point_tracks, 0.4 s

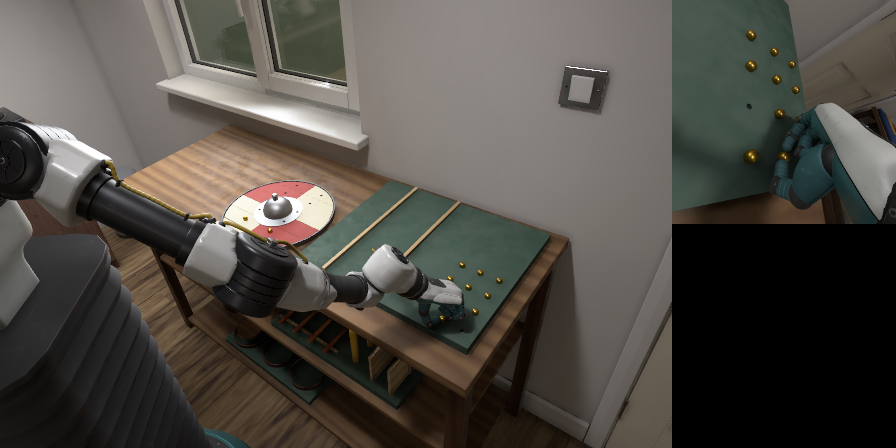R 235 212 997, 23 87 44, 93 -33 18, 5, tips 17 30 106, 18 57 108, 7 43 74, -10 40 66, -21 40 60. Base. Camera 814, -11 -79 -60
0: (436.5, 275.7, 0.944)
1: (438.6, 323.1, 0.995)
2: (448.7, 318.9, 0.999)
3: (0.017, 0.030, 0.106)
4: (0.018, 0.057, 0.108)
5: (0.007, 0.043, 0.074)
6: (-0.010, 0.040, 0.066)
7: (-0.021, 0.040, 0.060)
base: (0.000, 0.000, 0.000)

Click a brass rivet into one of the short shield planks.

0: (436.4, 276.2, 0.944)
1: (439.4, 323.2, 0.995)
2: (447.7, 319.7, 0.999)
3: (0.018, 0.038, 0.103)
4: (0.020, 0.054, 0.105)
5: (0.007, 0.043, 0.071)
6: (-0.010, 0.040, 0.063)
7: (-0.021, 0.040, 0.057)
